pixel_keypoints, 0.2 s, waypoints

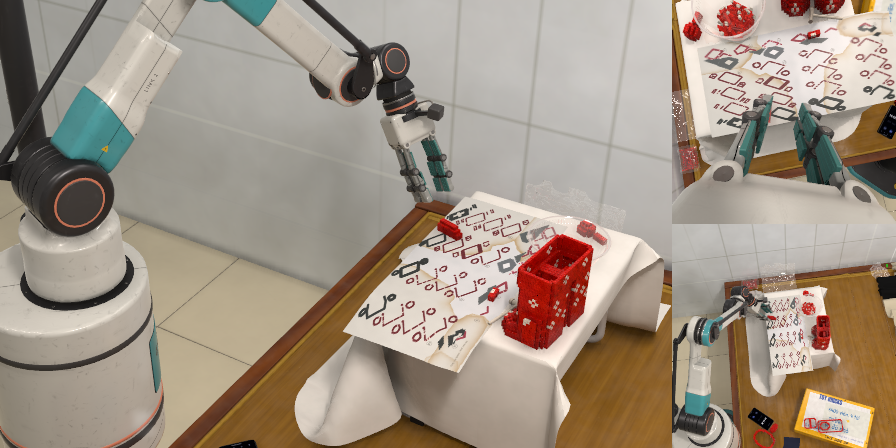R 183 -72 2029, 37 90 22, -81 43 -41, 40. Camera 1449, -1 -84 -55

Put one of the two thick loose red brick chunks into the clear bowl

R576353519610429516589446513
